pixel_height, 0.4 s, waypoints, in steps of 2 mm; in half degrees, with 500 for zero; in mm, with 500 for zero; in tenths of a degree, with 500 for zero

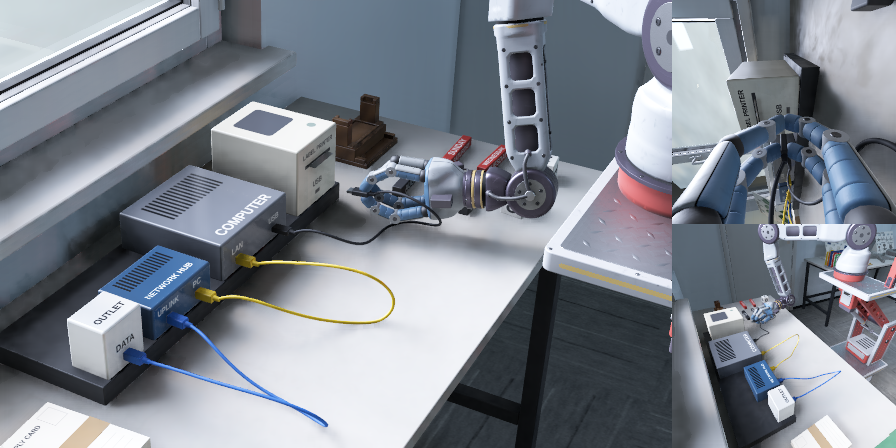R 76 851 1545, -97 13 23, 12 99 -6, 0, tips 18 -3 145, 18 5 146, -18 8 145, -18 -9 145. Base. Camera 1661, 1 51 86, 100 -2 0

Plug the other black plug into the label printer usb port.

R368188404501500501500t500532475i500456461m500456465r500544465
